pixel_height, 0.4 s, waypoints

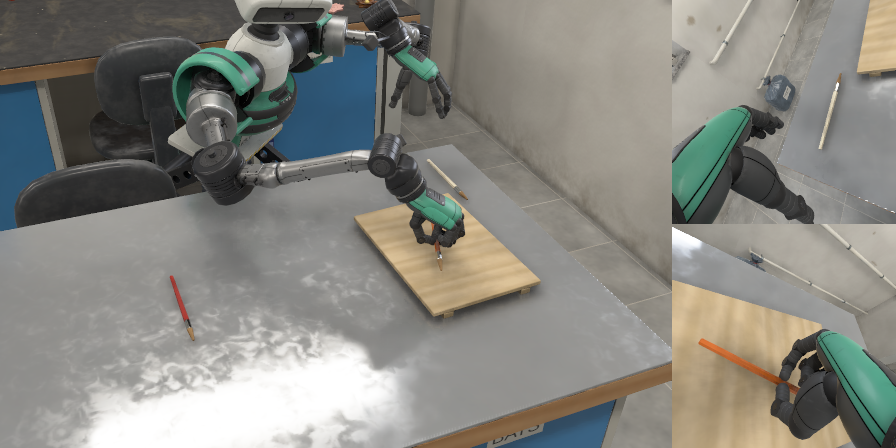R 191 822 1119, 0 100 -1, 99 0 -10, 0, tips 18 36 106, 21 54 108, 7 45 62, -10 43 56, -22 42 51. L 187 742 1538, 0 100 0, -92 0 40, 96, tips 15 12 123, 21 -106 124, 4 -106 125, -13 -107 122, -28 -104 102. Camera 861, 0 57 82, 100 0 0

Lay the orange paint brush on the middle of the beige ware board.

R439254020500501500500t501506498i500494496m500500500r500500500l501500500 L417107119500500500500
